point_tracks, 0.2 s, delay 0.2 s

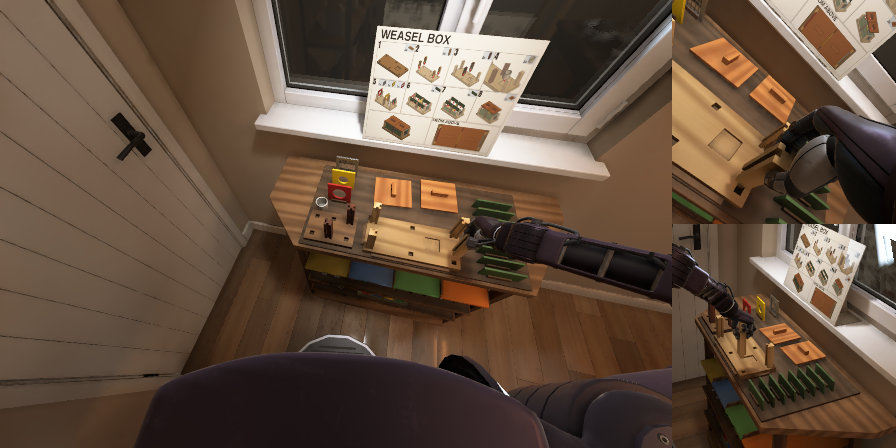R 357 43 621, 0 53 85, 22 -83 51, 20, tips 13 21 105, 20 53 106, 5 54 105, -8 34 50, -18 34 45. Base. Head 3 58. Camera 722, 0 -52 -85
0: (495.3, 214.1, 0.519)
1: (469.6, 245.9, 0.610)
2: (468.5, 232.8, 0.631)
3: (0.013, 0.021, 0.105)
4: (0.020, 0.053, 0.106)
5: (0.005, 0.054, 0.105)
6: (-0.008, 0.034, 0.050)
7: (-0.018, 0.034, 0.045)
base: (0.000, 0.000, 0.000)
head: (0.053, 1.020)

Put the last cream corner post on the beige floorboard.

0: (494.6, 225.3, 0.549)
1: (470.1, 251.5, 0.644)
2: (469.4, 243.5, 0.657)
3: (0.013, 0.029, 0.103)
4: (0.019, 0.048, 0.105)
5: (0.005, 0.052, 0.105)
